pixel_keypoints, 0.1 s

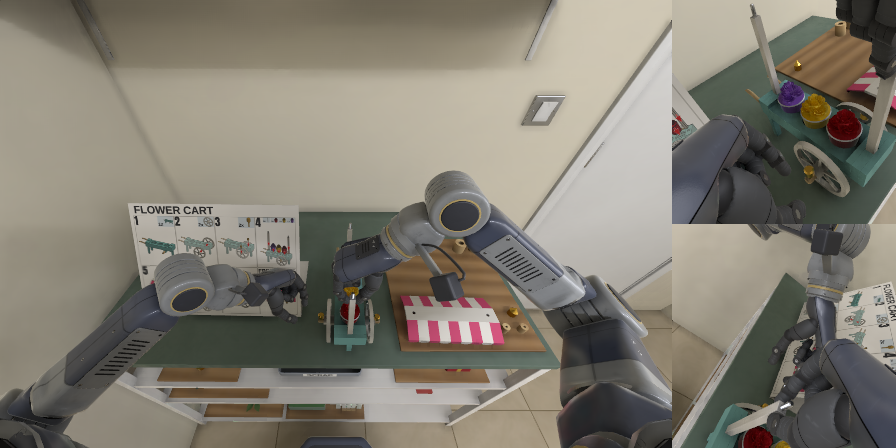R 31 134 424, -2 75 66, -100 -4 2, 0, tips 15 38 124, 16 58 125, 7 45 63, -10 43 56, -22 42 50. L -81 183 504, 36 80 47, -43 60 -68, 14, tips 15 -26 124, 15 -68 126, 7 -44 74, -10 -40 66, -22 -40 59. Base. Head 0 41. Camera 608, 0 -75 -66

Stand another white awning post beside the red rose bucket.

R522545506522610505511610505t502511497i502490497r500500500l500500500 L434566501456638496467614505t500500500i500500500m499500500r500500500l500500500 B500500500
